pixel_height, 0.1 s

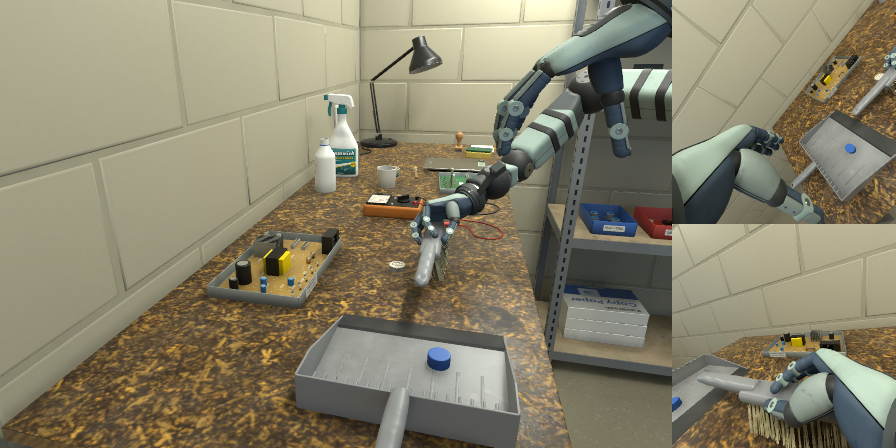R 176 317 779, -26 46 -85, -96 -6 26, 16, tips 12 23 104, 18 39 101, 0 64 107, -13 56 102. L 205 82 420, -1 100 0, 96 1 -27, 81, tips 13 10 103, 18 -89 104, 3 -89 105, -11 -90 102. Camera 394, -1 35 94, 100 2 0

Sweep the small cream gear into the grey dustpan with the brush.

R434237072498500501485t503525490i500505502m504475490r502497499 L561143312
